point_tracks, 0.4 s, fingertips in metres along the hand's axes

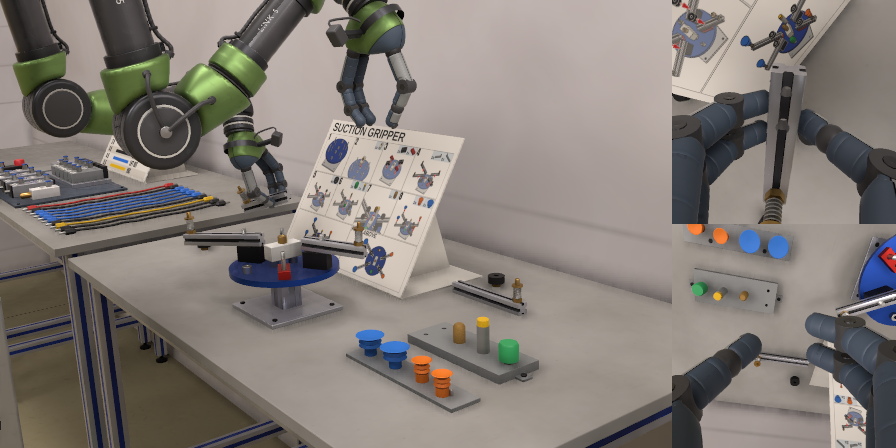R 59 -152 1161, 5 97 25, -76 -12 64, 30, tips 0 -24 146, 12 23 147, -12 23 147. L -127 -54 1667, 43 81 40, -34 56 -75, 14, tips 0 16 144, 12 -16 146, -12 -16 146. Base. Camera 490, -5 -97 -25
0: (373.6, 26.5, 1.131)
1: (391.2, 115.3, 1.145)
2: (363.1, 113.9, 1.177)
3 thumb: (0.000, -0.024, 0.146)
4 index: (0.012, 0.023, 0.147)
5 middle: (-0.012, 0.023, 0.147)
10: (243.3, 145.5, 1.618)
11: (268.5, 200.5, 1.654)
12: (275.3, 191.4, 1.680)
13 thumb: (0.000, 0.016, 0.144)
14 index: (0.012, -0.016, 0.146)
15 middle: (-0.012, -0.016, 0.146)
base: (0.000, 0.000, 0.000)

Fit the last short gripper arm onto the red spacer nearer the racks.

0: (373.6, 26.5, 1.131)
1: (391.2, 115.3, 1.145)
2: (363.0, 113.9, 1.177)
3 thumb: (0.000, -0.024, 0.145)
10: (238.2, 145.5, 1.565)
11: (268.7, 198.8, 1.607)
12: (276.6, 192.5, 1.612)
13 thumb: (0.000, -0.001, 0.137)
14 index: (0.012, -0.001, 0.141)
15 middle: (-0.012, -0.002, 0.140)
